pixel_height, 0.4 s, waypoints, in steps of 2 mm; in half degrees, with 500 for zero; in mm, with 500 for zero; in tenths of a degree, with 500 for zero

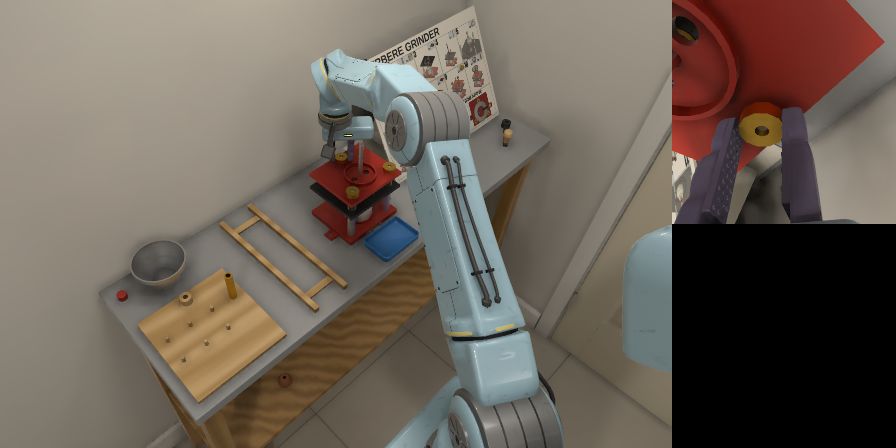R -1 754 881, 0 100 0, -100 0 -7, 27. Base. Camera 1705, 0 74 67, 100 0 0

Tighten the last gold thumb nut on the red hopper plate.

R335152476500538500473 B500500500
